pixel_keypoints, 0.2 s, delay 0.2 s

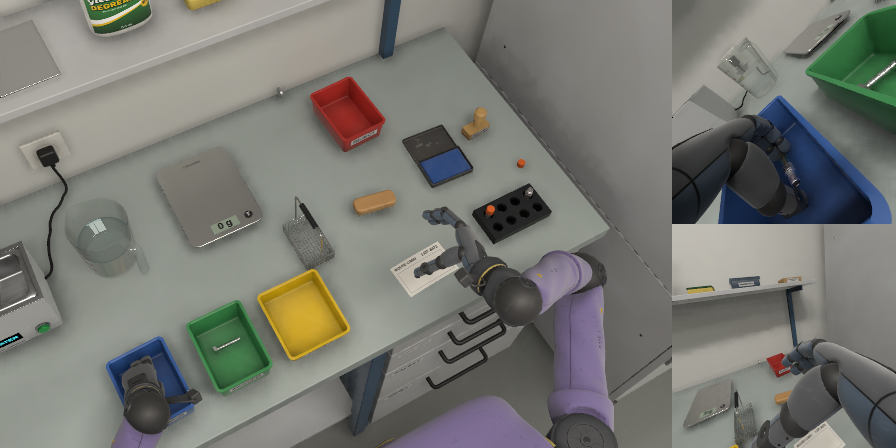R 153 34 1231, -76 7 65, 25 -89 38, 83, tips 17 -11 104, 26 92 107, 7 92 107. L -346 313 1384, -4 49 87, 49 77 -42, 48, tips 17 -8 106, 26 -72 106, 7 -72 106. Camera 1393, 4 -49 -87

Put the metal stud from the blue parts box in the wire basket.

R652523500 L306714500324764502312725498t500494500i500508500m500508500
